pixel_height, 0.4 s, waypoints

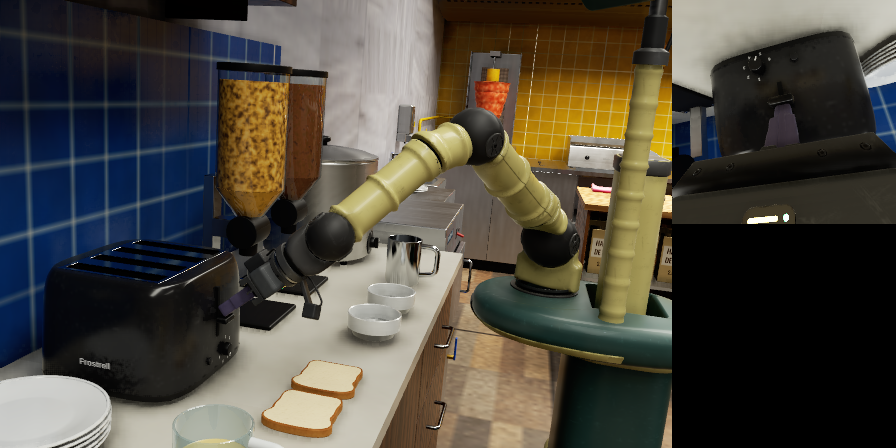R -159 373 1067, -74 64 22, -29 0 -96, 0. Camera 500, 1 20 98, 100 -6 0

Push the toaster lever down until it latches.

R227312117500500500500
